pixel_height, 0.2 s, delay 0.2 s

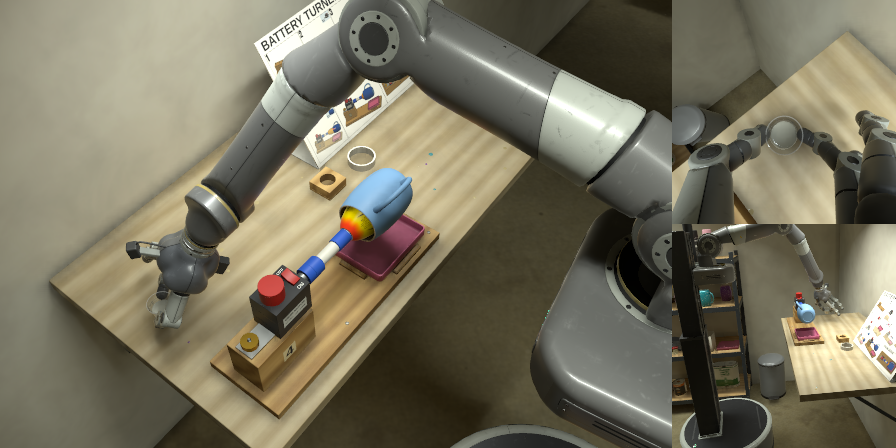R -334 991 653, -49 87 -7, -13 0 99, 35, tips 0 -30 176, 30 101 174, 0 28 178, -30 104 172. Base. Camera 1056, -2 77 64, 100 3 0

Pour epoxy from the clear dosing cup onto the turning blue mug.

R162303065500500500485t500508498i500493503m500489497r500495502 B500500500
